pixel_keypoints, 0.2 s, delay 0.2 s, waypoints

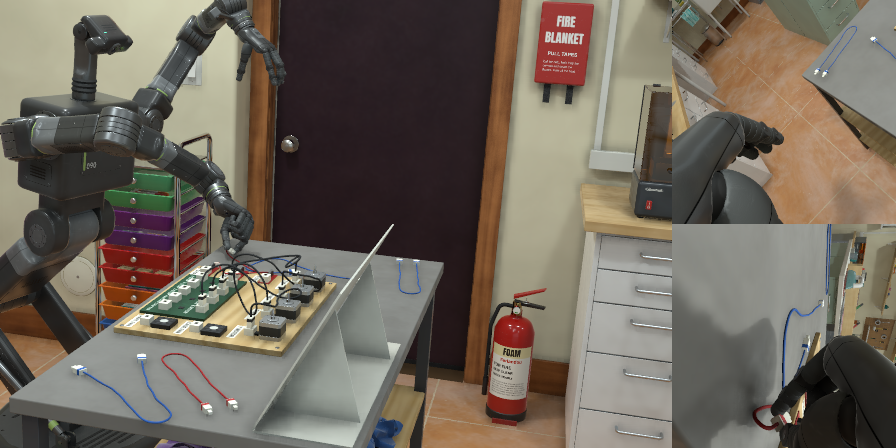R -252 62 2175, -14 82 -55, 99 9 -13, 0, tips 1 38 122, 17 52 124, 7 45 63, -10 43 56, -22 41 51. L -214 -395 2438, -5 97 25, -88 -16 45, 96, tips 15 12 123, 21 -106 124, 4 -106 125, -13 -107 122, -28 -104 102. Base. Camera 1498, 5 -97 -25

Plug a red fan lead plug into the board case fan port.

R411478505t513519495i503485493m500500500r500500500l501500501 L422216500403280500439286500 B500500500
